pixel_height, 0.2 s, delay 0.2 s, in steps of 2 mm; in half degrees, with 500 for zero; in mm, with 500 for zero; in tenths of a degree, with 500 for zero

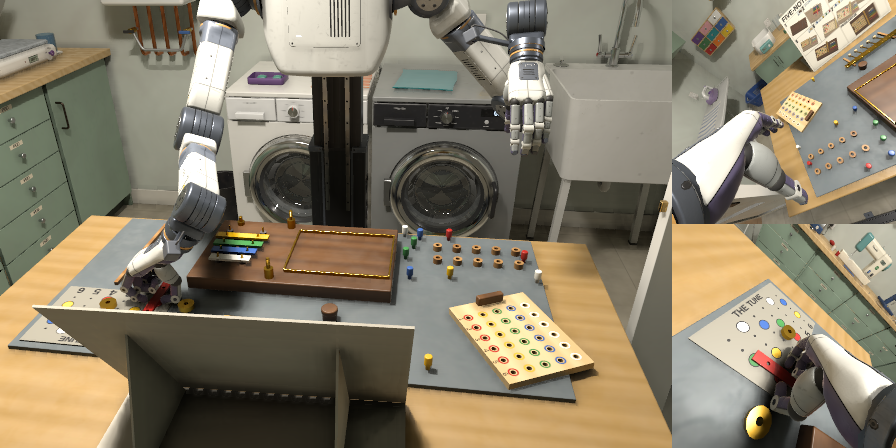R -348 633 858, 0 100 -1, -100 0 8, 13, tips 18 27 106, 17 67 107, 7 43 75, -10 40 66, -21 39 60. L 327 378 1019, 0 100 0, 12 0 99, 96, tips 15 12 123, 21 -106 124, 4 -106 125, -13 -107 122, -28 -104 102. Base. Camera 1490, -1 48 88, 100 2 0

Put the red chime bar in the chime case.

R155303428500500500492t500505500i501493500m500500500r500501500l500500500 L512137556 B500500500
